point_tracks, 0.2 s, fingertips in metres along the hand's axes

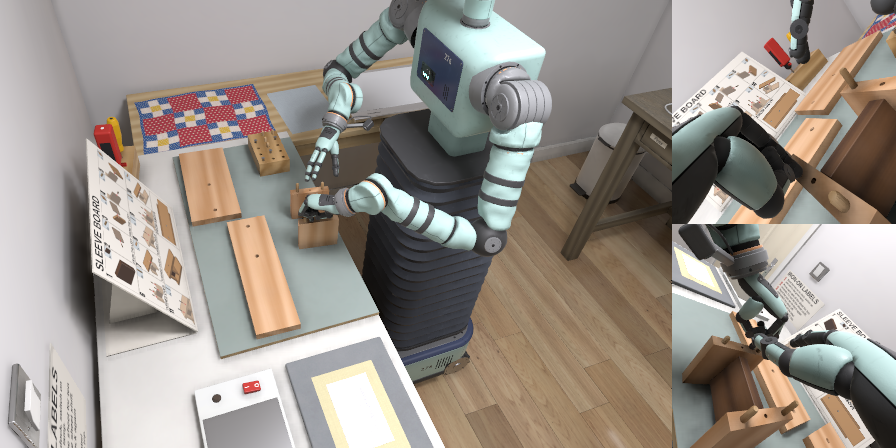R -33 -131 1340, -13 90 42, -46 32 -83, 35, tips 57 56 87, 22 104 96, 5 104 104. L -65 -12 1281, -36 56 75, 92 35 18, 0, tips 17 -37 68, 16 -33 101, 5 -37 63. Base. Camera 1867, 5 -71 -70
0: (328.0, 125.7, 1.290)
1: (327.2, 169.0, 1.363)
2: (316.6, 174.2, 1.318)
3 thumb: (0.057, 0.056, 0.087)
4 index: (0.022, 0.104, 0.096)
5 middle: (0.005, 0.104, 0.104)
10: (325.2, 188.4, 1.191)
11: (312.2, 219.6, 1.283)
12: (304.6, 216.7, 1.279)
13 thumb: (0.017, -0.037, 0.068)
14 index: (0.016, -0.033, 0.101)
15 middle: (0.005, -0.037, 0.063)
base: (0.000, 0.000, 0.000)

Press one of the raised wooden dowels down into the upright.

0: (327.6, 125.8, 1.290)
1: (325.7, 169.6, 1.358)
2: (317.4, 173.7, 1.322)
3 thumb: (0.048, 0.086, 0.062)
4 index: (0.022, 0.119, 0.083)
5 middle: (0.003, 0.128, 0.087)
10: (324.8, 190.5, 1.195)
11: (312.0, 221.6, 1.287)
12: (304.4, 218.8, 1.283)
14 index: (0.015, -0.033, 0.101)
